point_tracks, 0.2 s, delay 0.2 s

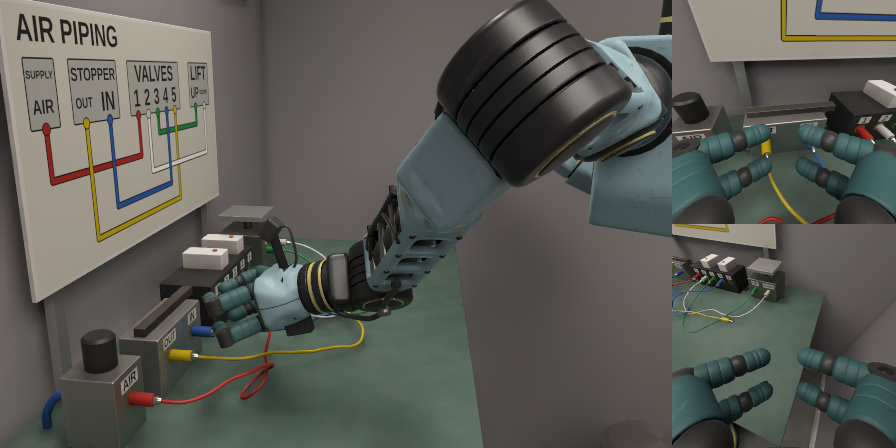R 176 -118 1283, -80 60 -3, -22 -25 94, 22, tips 19 -19 109, 19 19 109, -19 19 109, -19 -19 109. L -152 104 723, -91 22 36, 30 -24 92, 22, tips 19 19 109, 19 -19 109, -19 -19 109, -19 19 110. Base. Camera 380, 0 -97 -25
0: (460.5, 135.4, 1.287)
1: (419.9, 169.9, 1.263)
2: (413.1, 166.8, 1.303)
3: (0.019, -0.019, 0.109)
4: (0.019, 0.019, 0.109)
5: (-0.019, 0.019, 0.109)
6: (-0.019, -0.019, 0.109)
10: (297.5, 290.8, 0.681)
11: (218.9, 302.3, 0.743)
12: (201.7, 315.2, 0.704)
13: (0.019, 0.019, 0.109)
14: (0.019, -0.019, 0.109)
15: (-0.019, -0.019, 0.109)
16: (-0.019, 0.019, 0.110)
base: (0.000, 0.000, 0.000)

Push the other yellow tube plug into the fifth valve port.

0: (460.3, 135.5, 1.287)
1: (419.6, 170.0, 1.264)
2: (412.9, 166.9, 1.303)
5: (-0.019, 0.020, 0.109)
10: (322.8, 260.4, 0.729)
11: (269.9, 268.0, 0.824)
12: (247.6, 276.1, 0.792)
15: (-0.019, -0.020, 0.109)
16: (-0.019, 0.020, 0.109)
